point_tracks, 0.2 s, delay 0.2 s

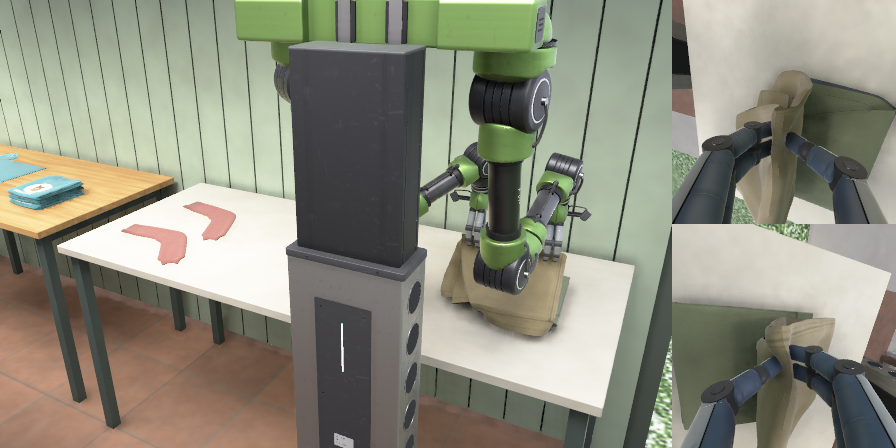R 558 82 1553, -7 99 13, -26 11 -96, 3, tips 0 -9 143, 12 11 145, -12 12 145. L 383 47 1643, -11 98 15, 44 -9 89, 4, tips 0 9 142, 12 -13 145, -12 -13 145. Base. Camera 856, -2 -92 -39
0: (554.6, 208.7, 1.537)
1: (548.7, 253.7, 1.564)
2: (549.4, 255.1, 1.542)
3: (0.000, -0.009, 0.143)
4: (0.012, 0.011, 0.145)
5: (-0.012, 0.012, 0.145)
10: (480.6, 196.9, 1.625)
11: (475.0, 239.4, 1.653)
12: (473.0, 240.4, 1.632)
13: (0.000, 0.009, 0.142)
14: (0.012, -0.013, 0.145)
15: (-0.012, -0.013, 0.145)
base: (0.000, 0.000, 0.000)

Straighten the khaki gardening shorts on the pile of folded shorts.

0: (556.1, 210.4, 1.567)
1: (550.3, 254.7, 1.591)
2: (551.0, 255.8, 1.571)
3: (0.000, 0.010, 0.132)
4: (0.012, -0.004, 0.138)
5: (-0.012, -0.005, 0.138)
10: (483.0, 199.3, 1.654)
11: (477.1, 241.2, 1.680)
12: (475.5, 242.0, 1.662)
13: (0.000, -0.009, 0.133)
14: (0.012, 0.004, 0.138)
15: (-0.012, 0.004, 0.138)
